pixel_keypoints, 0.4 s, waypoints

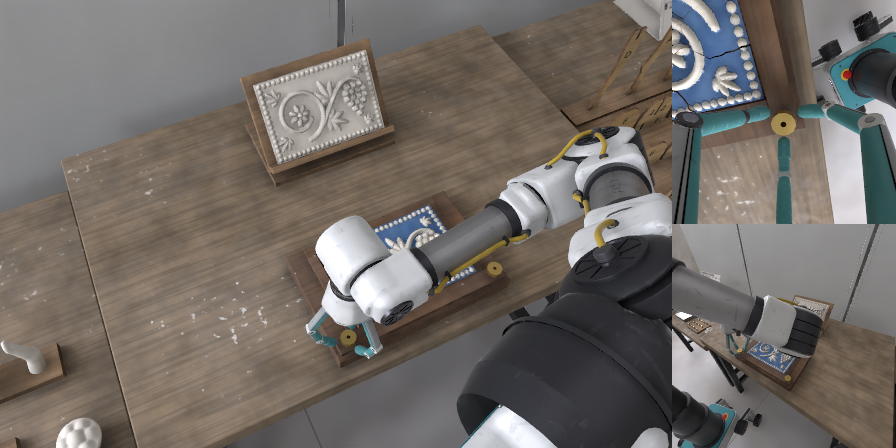R 21 195 991, 0 54 84, -29 80 -52, 37, tips 0 -25 199, 22 12 200, -22 13 199. Base. Camera 997, 0 -55 -84

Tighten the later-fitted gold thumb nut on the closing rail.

R513624500502652497520686504t500500500i500500500m500500500 B500500500
